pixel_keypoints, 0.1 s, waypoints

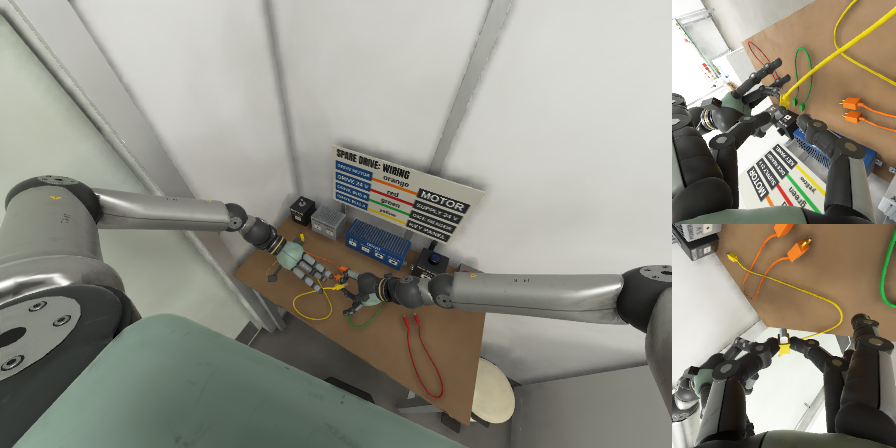R 24 194 706, -67 14 73, 30 95 10, 7, tips 0 -13 144, 23 81 144, 0 12 146, -23 81 144. L -50 159 691, 76 60 25, -28 -3 96, 30, tips 0 25 145, 23 -103 129, 0 -23 147, -23 -101 131. Base. Camera 814, 0 -65 -76

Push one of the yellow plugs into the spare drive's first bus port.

R536596499505586498507594498t500525486i500500500m500464476r500500500 L457547508485576514490583502t500500501i500500500m500500500r500498498 B500500500
